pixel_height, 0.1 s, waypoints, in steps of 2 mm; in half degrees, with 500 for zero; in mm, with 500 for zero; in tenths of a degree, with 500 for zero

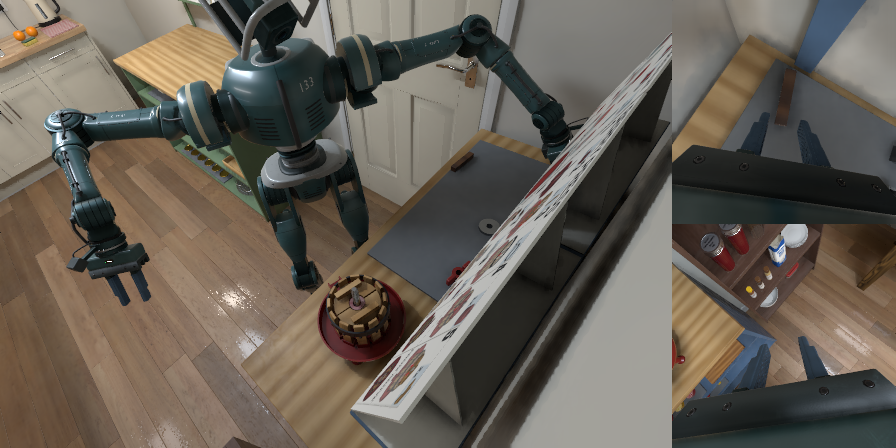R -576 641 376, 7 87 -49, -99 0 -14, 40. L 581 809 779, 47 85 -25, -46 0 -89, 40. Base. Camera 1701, -13 76 63, 99 16 0

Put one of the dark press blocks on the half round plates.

R134296530499500500501 L572175438501500500500 B500500500
